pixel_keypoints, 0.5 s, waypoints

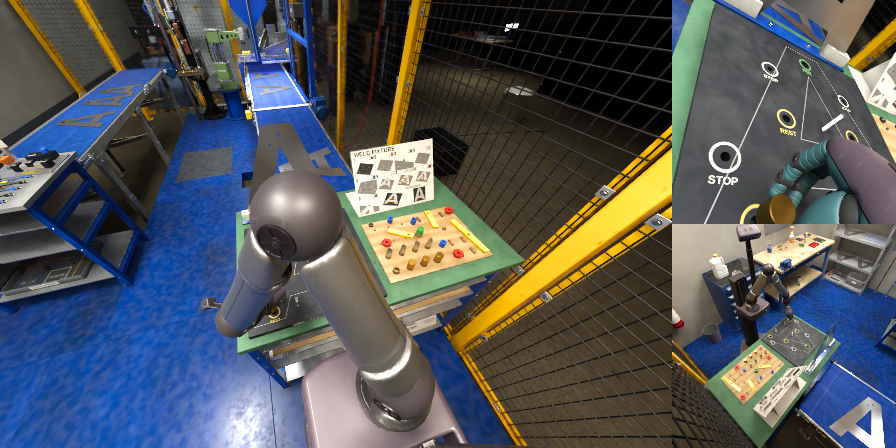R -204 258 702, 0 69 72, 20 -71 68, 19, tips 15 31 124, 24 65 125, 5 64 125, -10 43 56, -22 42 51. Base. Camera 758, 0 -69 -72

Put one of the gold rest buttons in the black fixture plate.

R427596512434629518437618503t504527489i497484494m500487495r500499500l500500500 B500500500
